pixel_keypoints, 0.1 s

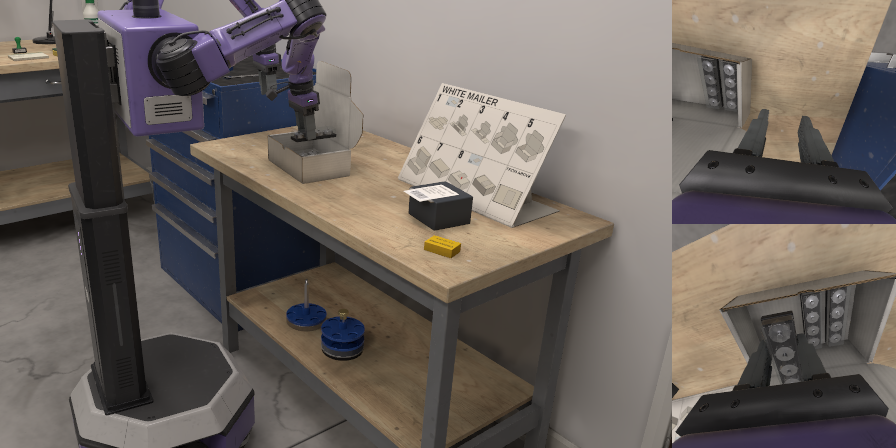R -84 -263 1958, 10 88 46, -49 -36 79, 37. L -210 -414 2126, 5 90 44, -48 -36 80, 43. Base. Camera 670, 2 -92 -40

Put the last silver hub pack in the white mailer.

R465326509474388511467381507 L429245500 B500500500
